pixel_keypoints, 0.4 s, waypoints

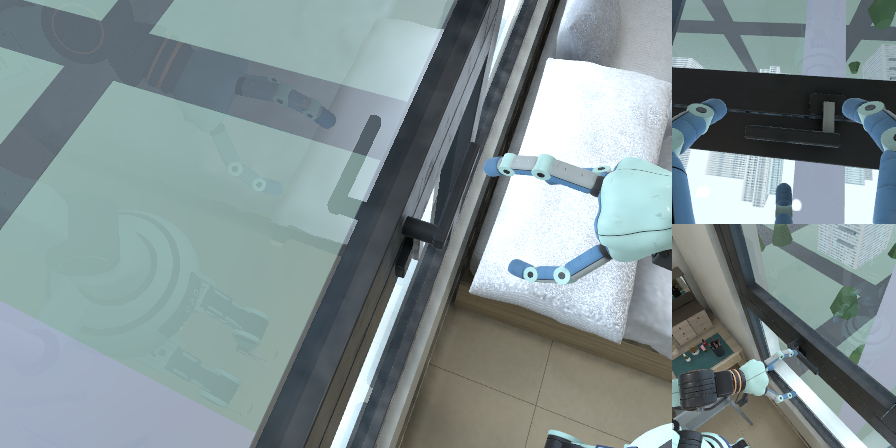R 202 -21 576, -64 -8 76, -69 48 -54, 118, tips 0 -66 146, 58 33 147, -58 33 147. Camera 1955, -10 -46 -88

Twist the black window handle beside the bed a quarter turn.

R765475551675428519627492549t500510500i482490500m518490500
